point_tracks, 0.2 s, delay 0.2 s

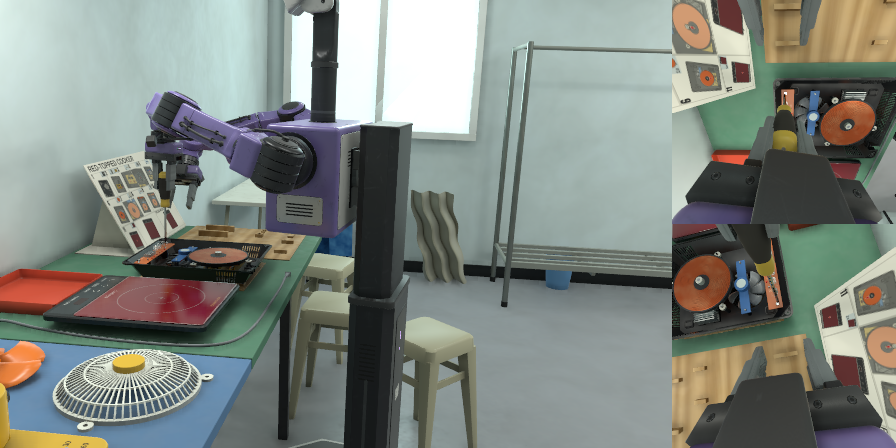R -480 -62 1875, -10 92 -38, -99 -6 10, 54. L -486 -110 1740, -5 98 21, 95 11 -28, 29. Base. Camera 510, 4 -97 -22
0: (185.3, 167.9, 1.920)
1: (189.6, 203.4, 1.871)
2: (166.2, 202.0, 1.879)
10: (163.0, 141.8, 1.714)
11: (171.0, 185.1, 1.733)
12: (156.0, 183.5, 1.747)
base: (0.000, 0.000, 0.000)

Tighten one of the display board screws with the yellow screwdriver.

0: (185.2, 168.1, 1.921)
1: (189.6, 203.6, 1.872)
2: (166.1, 202.1, 1.879)
10: (162.9, 143.6, 1.718)
11: (163.8, 186.6, 1.735)
12: (164.2, 185.4, 1.754)
